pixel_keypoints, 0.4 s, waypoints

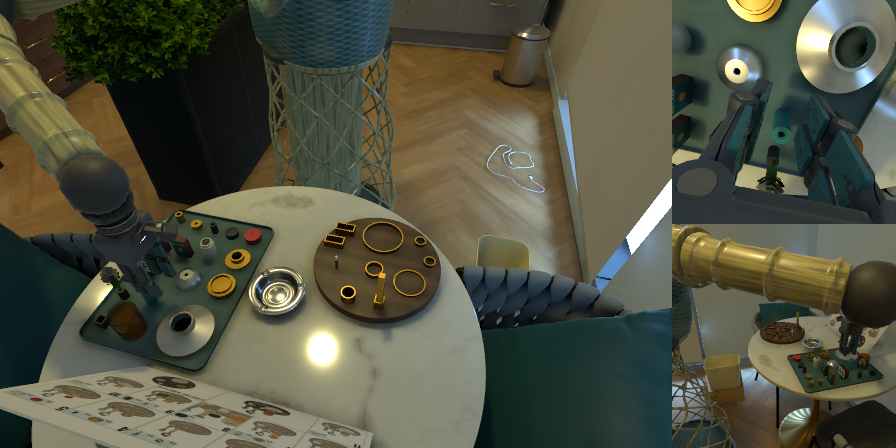R -343 101 734, 3 69 73, -27 71 -65, 33. Camera 1431, -3 -69 -72

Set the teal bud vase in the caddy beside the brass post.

R274518510310564509293597510
